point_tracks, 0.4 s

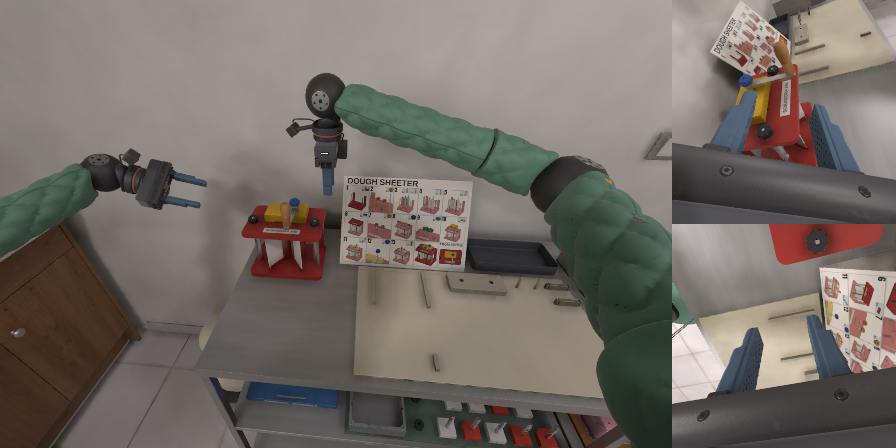R -18 -97 722, 1 81 58, 9 -58 81, 42. L -348 -77 727, 95 21 25, -11 93 -35, 50. Base. Camera 1562, 0 -81 -59
0: (326.6, 137.3, 0.652)
1: (326.5, 190.5, 0.697)
2: (329.2, 178.8, 0.747)
10: (144.5, 181.0, 0.698)
11: (193.3, 205.1, 0.715)
12: (201.0, 180.4, 0.739)
base: (0.000, 0.000, 0.000)

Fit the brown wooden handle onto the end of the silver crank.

done
